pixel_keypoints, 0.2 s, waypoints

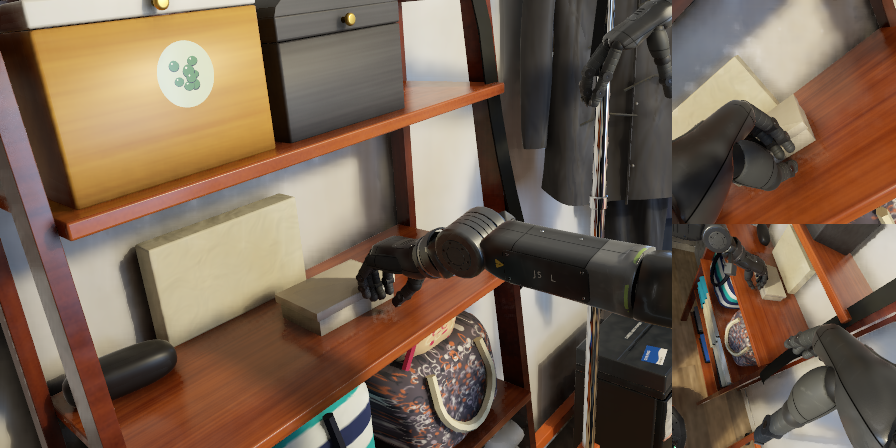R 455 -199 956, 11 93 34, -99 10 4, 96, tips 15 -12 123, 21 106 124, 4 106 125, -13 107 122, -28 104 102. L 86 106 947, -14 76 64, 63 56 -53, 8, tips 15 -35 125, 21 -58 125, 4 -58 125, -13 -59 122, -28 -61 109. Camera 466, -11 -93 -34

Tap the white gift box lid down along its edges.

R797184500 L556514511547611508533591510t500500500i500500500m500499500r500500500l500500500
